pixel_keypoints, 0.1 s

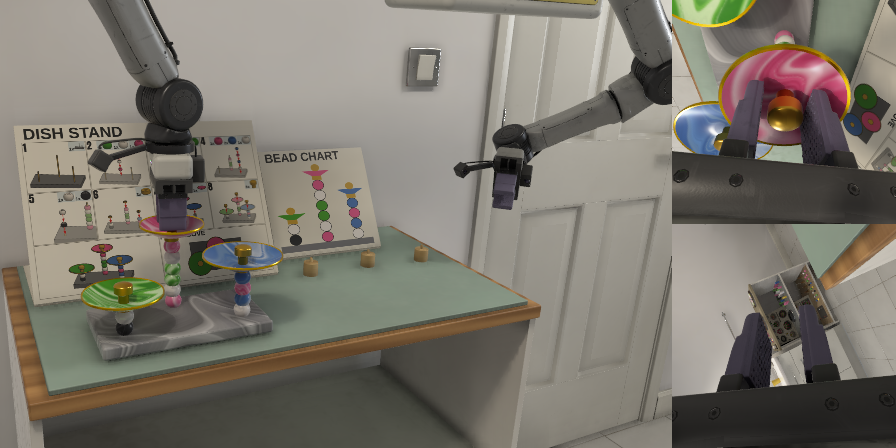R 333 -55 1386, -28 66 -70, 8 74 66, 26. L -247 -9 1047, -5 95 29, -32 -30 90, 33. Base. Camera 1304, 5 -96 -29

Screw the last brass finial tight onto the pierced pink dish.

R672405500 L334372500335486487336492514 B500500500
